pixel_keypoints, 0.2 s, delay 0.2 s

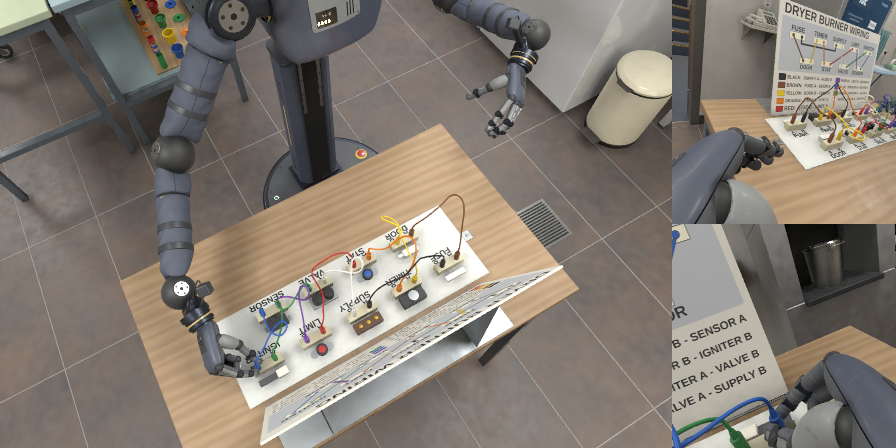R -172 298 1077, 84 39 39, -13 83 -55, 0, tips 18 38 124, 16 59 125, 6 45 63, -10 43 56, -22 42 51. L 352 -272 1240, -74 52 43, -27 -81 53, 96, tips 15 12 123, 21 -106 124, 4 -106 125, -13 -107 122, -28 -104 102. Camera 1131, -4 -46 -89

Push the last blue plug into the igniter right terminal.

R367684506420700508417718505t497514495i502485494m500500500r500500500l501499501 L686285500633309500652358500
